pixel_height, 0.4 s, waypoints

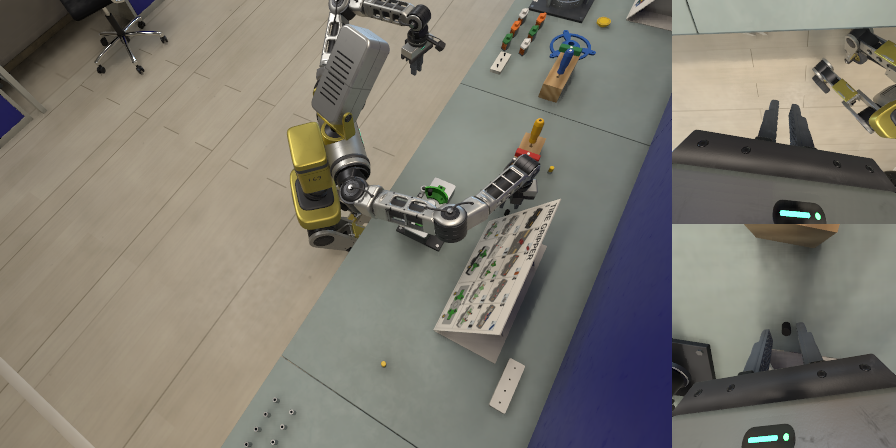R 403 1266 708, 0 100 0, 99 0 -15, 35. L 141 1119 1204, -1 100 0, -74 0 -67, 16. Base. Camera 1316, -12 88 47, 99 13 0

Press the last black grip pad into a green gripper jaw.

R508205047500500500500 L415069197 B500500500
